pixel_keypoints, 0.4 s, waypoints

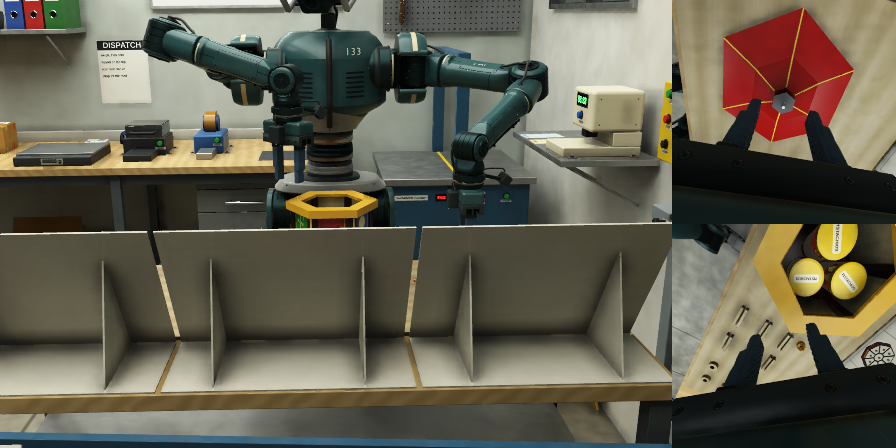R -103 -106 1619, 1 96 27, 75 17 -64, 50. L 289 36 1625, 2 96 28, 1 28 -96, 52. Base. Camera 597, -1 -96 -28

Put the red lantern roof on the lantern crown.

R409369466411447474412459459 L629447500630533500624518500 B500500500
